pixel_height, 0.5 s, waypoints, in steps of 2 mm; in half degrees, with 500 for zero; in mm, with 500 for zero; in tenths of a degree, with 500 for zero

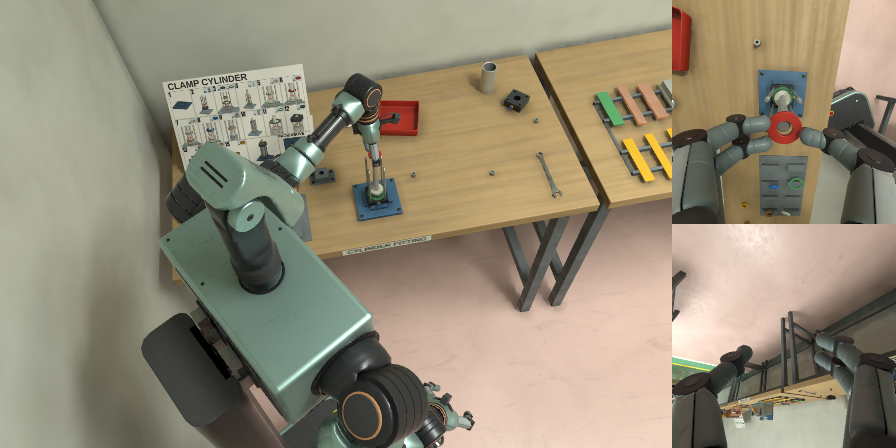R 137 1371 391, 33 85 42, -79 0 61, 70, tips 0 -44 145, 12 43 147, -12 43 147. L -10 1250 1030, 7 100 -1, 15 -2 -99, 27, tips 0 24 130, 12 -21 131, -12 -19 130. Base. Camera 2317, -7 84 54, 100 9 0

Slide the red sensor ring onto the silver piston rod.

R449403473500500500499t500501500i500500500m500500500 L373156530500500500485t500497499i500502499m500503499 B500500500
